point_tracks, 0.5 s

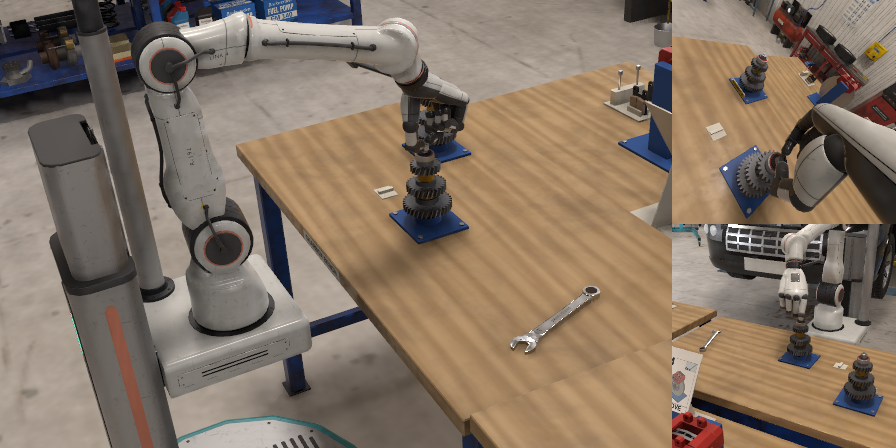R 187 -155 1872, 4 87 48, 66 -39 64, 5, tips 24 46 154, 26 82 157, 9 63 92, -14 60 81, -31 59 74. Base. Camera 998, -10 -86 -50
0: (426.6, 92.0, 1.814)
1: (422.6, 149.3, 1.864)
2: (429.9, 145.2, 1.880)
3: (0.024, 0.046, 0.154)
4: (0.026, 0.082, 0.157)
5: (0.009, 0.063, 0.092)
6: (-0.014, 0.060, 0.081)
7: (-0.031, 0.059, 0.074)
base: (0.000, 0.000, 0.000)

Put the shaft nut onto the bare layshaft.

0: (421.4, 90.2, 1.805)
1: (416.6, 149.7, 1.849)
2: (431.1, 140.5, 1.880)
3: (0.022, 0.029, 0.159)
4: (0.023, 0.101, 0.157)
5: (0.009, 0.063, 0.101)
6: (-0.013, 0.056, 0.087)
7: (-0.030, 0.055, 0.079)
